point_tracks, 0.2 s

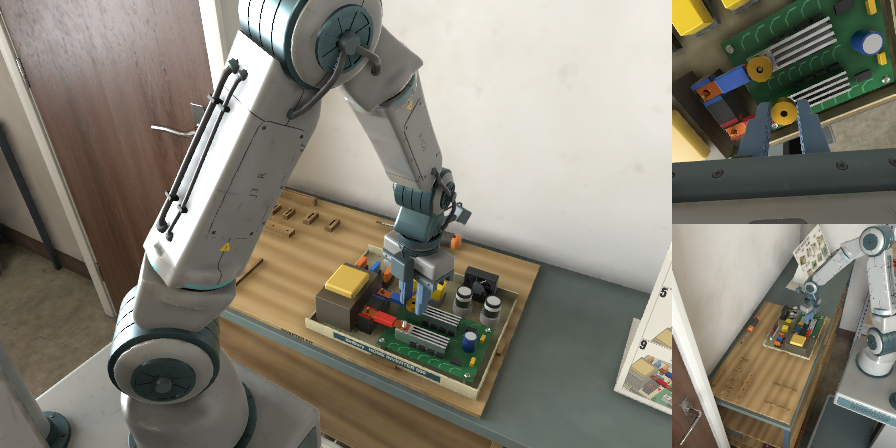R 131 130 853, 3 82 58, 63 44 -64, 24. Base. Camera 702, -2 -82 -57
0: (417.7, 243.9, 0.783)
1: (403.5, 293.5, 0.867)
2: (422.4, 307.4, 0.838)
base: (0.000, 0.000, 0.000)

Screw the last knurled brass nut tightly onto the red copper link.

0: (410.8, 253.1, 0.781)
1: (401.7, 306.0, 0.856)
2: (411.2, 311.8, 0.845)
